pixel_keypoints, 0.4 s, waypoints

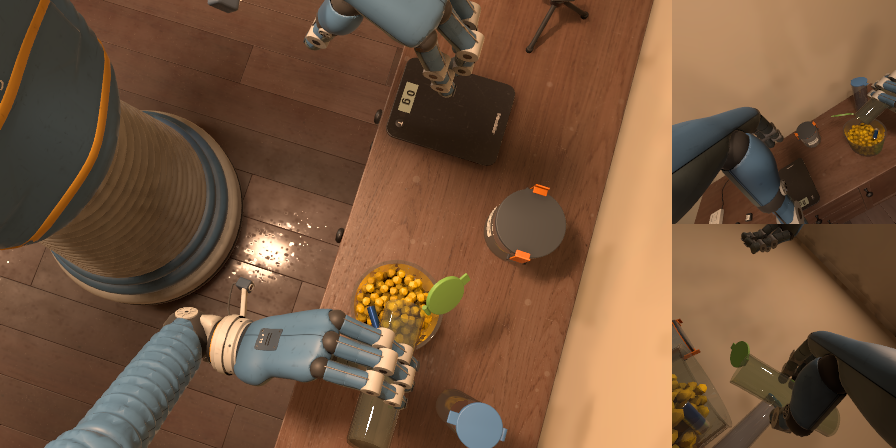R 79 221 913, 86 45 24, 43 -38 -82, 54, tips 27 32 198, 37 111 200, 7 112 199, -22 114 193. L 61 -218 805, 1 16 99, -95 -30 6, 154, tips 26 17 196, 37 -167 198, 7 -168 200, -22 -169 194. Camera 1159, -1 -16 -99

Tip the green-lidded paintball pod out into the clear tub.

R474697496538735497555737504t501526495i500484497m500493498r500497500 L552183500483223500609279500
